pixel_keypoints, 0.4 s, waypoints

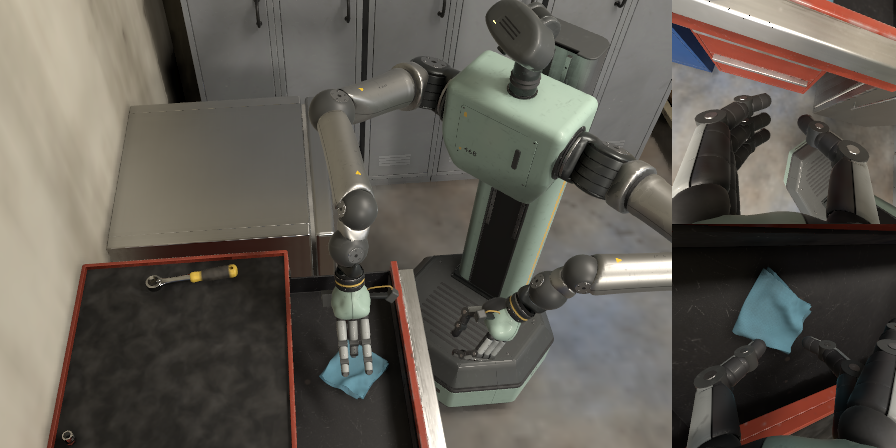R 33 245 1409, 4 86 50, 8 50 -86, 40, tips 0 -30 145, 23 103 129, 0 28 147, -23 103 129. L 273 256 1466, -63 53 56, -24 -82 52, 30, tips 0 25 145, 23 -23 146, 0 -23 146, -23 -23 146. Camera 1339, -1 -64 -77

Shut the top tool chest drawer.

R522542494522601496524630492t500500500i500500500m500500500r500499501 L665636500618656501627692499t500500499i500500500m500500500r500500500
